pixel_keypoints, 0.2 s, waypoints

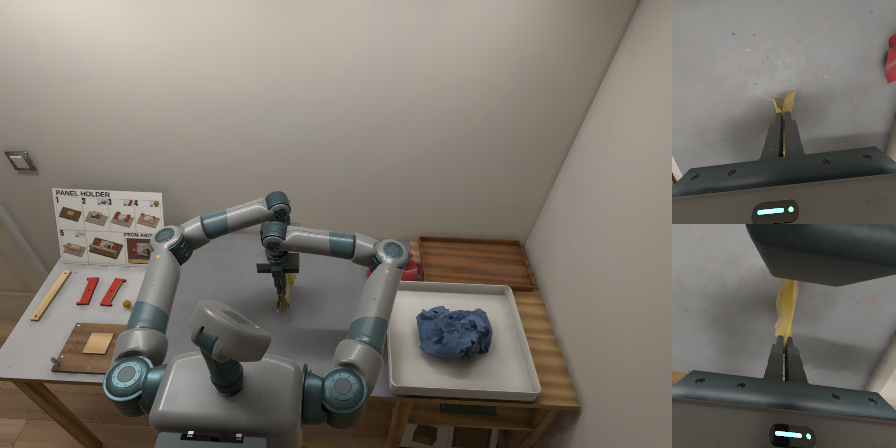R -180 220 1444, -2 71 70, 100 1 1, 4. L -183 127 1533, -1 71 70, 100 0 1, 4. Base. Camera 1349, 2 -71 -70

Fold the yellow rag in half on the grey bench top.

R442563500442598500447598500 L445517500450552500445552500 B500500500
